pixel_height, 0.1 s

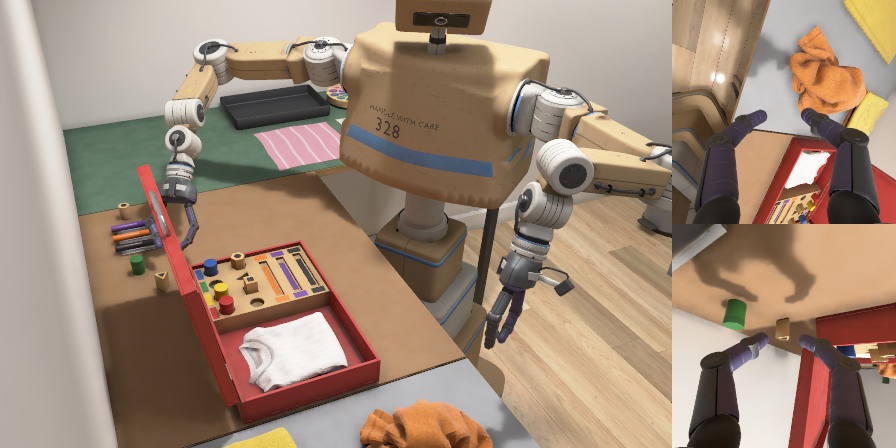R -360 839 1186, -7 71 -70, 99 0 -10, 35, tips 0 -26 146, 0 25 146. L 281 759 808, -27 90 -34, -57 -44 -70, 40, tips 0 28 146, 0 -28 147. Base. Camera 905, 1 55 83, 100 -1 0

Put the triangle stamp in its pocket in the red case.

R168255049500501500501t500500500i500500500 L496336147500500500501t500500500i500499500 B500500500
